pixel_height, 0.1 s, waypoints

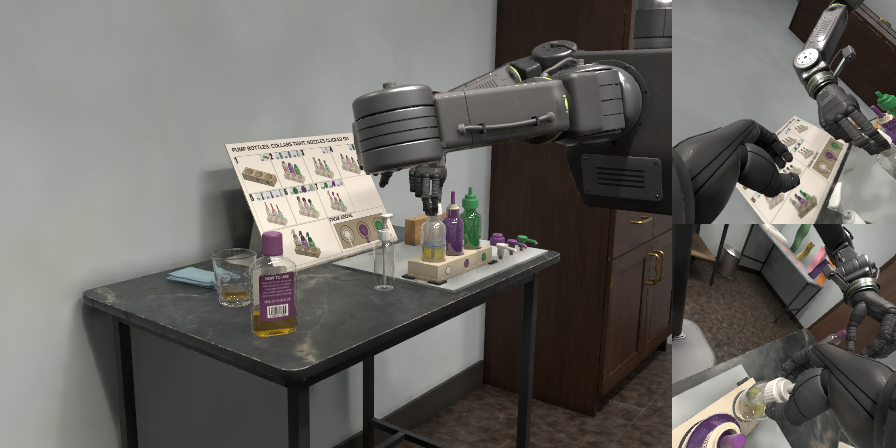R 193 247 1359, 2 100 1, -36 2 -93, 29, tips 13 19 105, 20 60 105, 6 61 105, -8 34 52, -18 33 48. L 84 174 1281, -8 77 64, 9 64 -76, 14, tips 13 -26 105, 17 -53 105, 4 -53 106, -11 -53 102, -23 -55 92. Base. Camera 397, 0 20 98, 100 1 0

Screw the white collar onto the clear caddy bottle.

R433207148500500500484t500502499i500498500m500498500r500500500l500500501 L381175223500500500499t500500500i500500500m500500500l500500500 B500500500
